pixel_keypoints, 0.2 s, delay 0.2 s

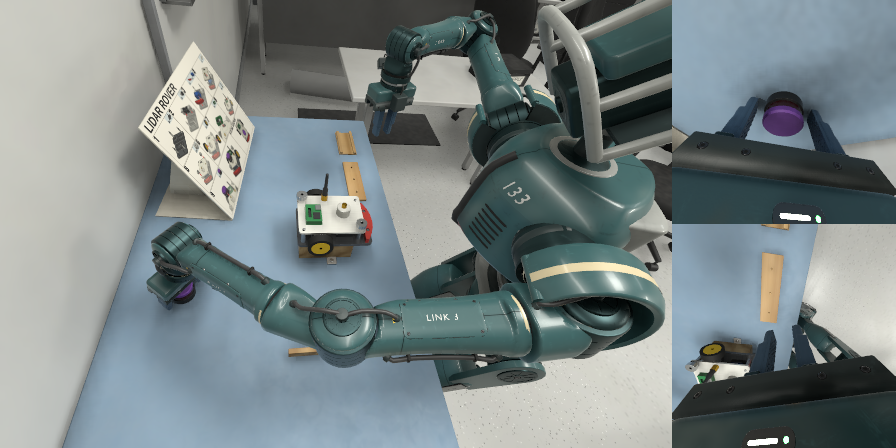R 119 -247 859, -12 65 75, 88 -28 38, 24. L -327 140 700, -34 51 79, -50 62 -61, 70. Base. Camera 675, 12 -65 -75

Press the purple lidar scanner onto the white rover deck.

R556292500 L344563501337611518355584484 B500500500
